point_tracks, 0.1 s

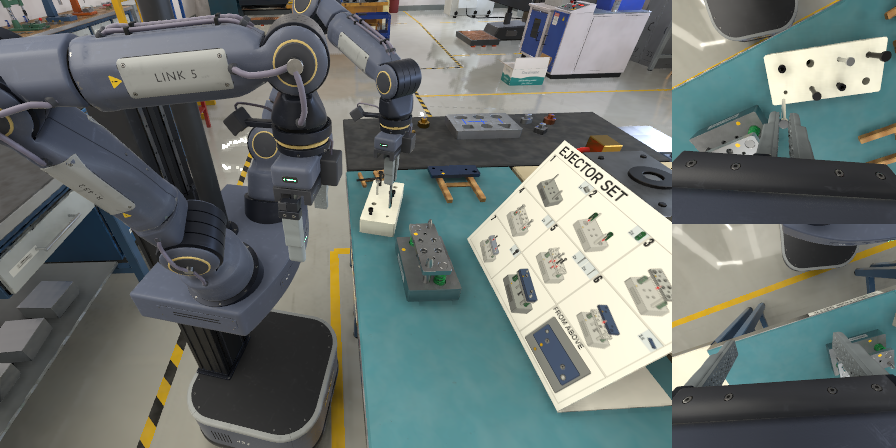R -37 0 501, 2 79 62, 22 -61 76, 110. L 129 -110 828, 3 79 62, 48 -55 68, 10. Base. Camera 589, -2 -79 -62
0: (302.8, 145.8, 0.427)
1: (295.2, 253.8, 0.451)
2: (320.9, 198.1, 0.551)
10: (393.4, 128.0, 0.754)
11: (391.9, 173.5, 0.838)
12: (387.1, 179.5, 0.818)
base: (0.000, 0.000, 0.000)

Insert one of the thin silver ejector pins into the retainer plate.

0: (302.6, 145.7, 0.427)
1: (295.1, 253.8, 0.451)
2: (320.8, 198.1, 0.551)
10: (404.2, 120.7, 0.708)
11: (400.6, 170.6, 0.789)
12: (397.4, 174.7, 0.775)
